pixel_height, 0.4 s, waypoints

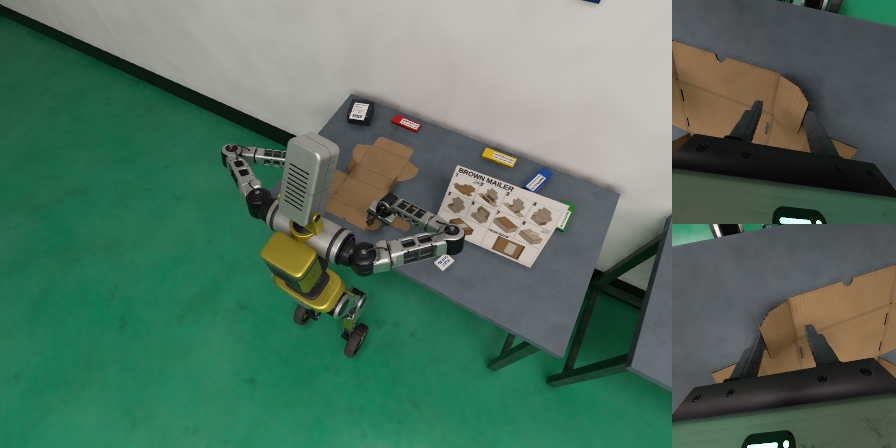R 43 1399 786, -24 96 16, -81 -29 52, 58. L -203 1399 943, 24 96 -16, -81 29 51, 58. Base. Camera 1459, -8 87 49, 100 9 0

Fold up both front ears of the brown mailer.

R363213069510499517498 L330197071490501483498 B500500500
